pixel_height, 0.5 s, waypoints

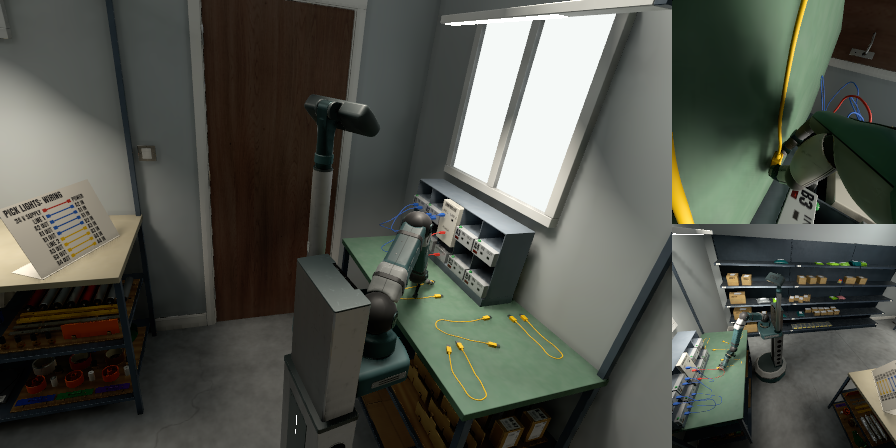R 524 904 1441, 81 50 30, -40 10 91, 3, tips 15 34 124, 17 59 125, 7 44 68. Base. Camera 918, 4 41 91, 100 -10 0

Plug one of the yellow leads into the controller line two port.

R431272061500499501497t502507498i500490497m500501494 B501500500
